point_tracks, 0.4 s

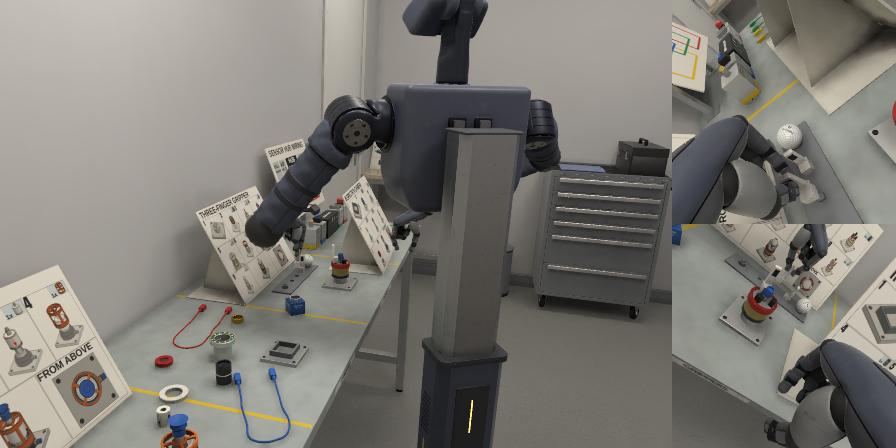R 217 74 1680, -3 96 27, -95 -11 29, 16, tips 15 25 124, 15 69 126, 7 43 74, -10 40 66, -21 39 60. L -125 90 1721, -3 96 26, -29 24 -93, 0, tips 15 -37 124, 16 -54 125, 7 -44 64, -10 -41 57, -21 -41 52. Base. Camera 632, 2 -96 -26
0: (405.3, 209.7, 1.648)
1: (408.6, 246.7, 1.675)
2: (397.4, 245.4, 1.685)
3: (0.015, 0.025, 0.124)
4: (0.015, 0.069, 0.126)
5: (0.007, 0.043, 0.074)
6: (-0.010, 0.040, 0.066)
7: (-0.021, 0.039, 0.060)
10: (297.1, 215.0, 1.689)
11: (295.8, 251.4, 1.712)
12: (298.0, 249.6, 1.730)
13: (0.015, -0.037, 0.124)
14: (0.016, -0.054, 0.125)
15: (0.007, -0.044, 0.064)
16: (-0.010, -0.041, 0.057)
17: (-0.021, -0.041, 0.052)
base: (0.000, 0.000, 0.000)

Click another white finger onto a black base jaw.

0: (405.3, 209.7, 1.648)
1: (408.5, 246.7, 1.675)
2: (397.4, 245.4, 1.685)
3: (0.015, 0.025, 0.125)
4: (0.015, 0.068, 0.125)
5: (0.007, 0.044, 0.074)
7: (-0.021, 0.039, 0.059)
10: (306.8, 199.8, 1.667)
11: (305.4, 236.9, 1.689)
12: (307.4, 235.2, 1.708)
13: (0.017, -0.049, 0.121)
14: (0.018, -0.043, 0.121)
15: (0.007, -0.045, 0.063)
16: (-0.011, -0.042, 0.057)
17: (-0.021, -0.042, 0.051)
